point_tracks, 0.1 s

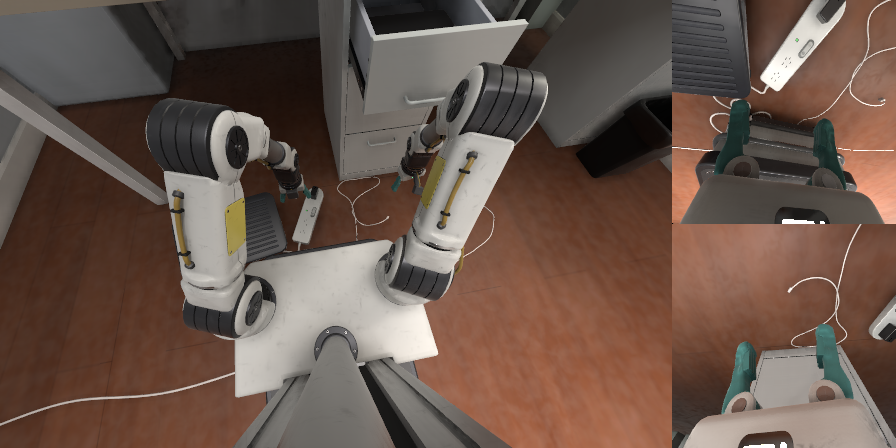R 240 -137 781, 5 39 92, -95 29 -7, 67. L -137 -93 765, 0 39 92, 98 -16 7, 72. Camera 957, 0 -39 -92
0: (413.9, 160.7, 0.671)
1: (416.4, 179.7, 0.784)
2: (392.8, 186.7, 0.778)
10: (287.7, 174.5, 0.655)
11: (308.1, 193.2, 0.768)
12: (280.9, 197.4, 0.762)

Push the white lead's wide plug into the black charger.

0: (410.1, 163.8, 0.684)
1: (414.0, 180.2, 0.797)
2: (393.2, 190.4, 0.791)
10: (287.7, 174.6, 0.655)
11: (308.1, 193.2, 0.768)
12: (280.9, 197.4, 0.762)
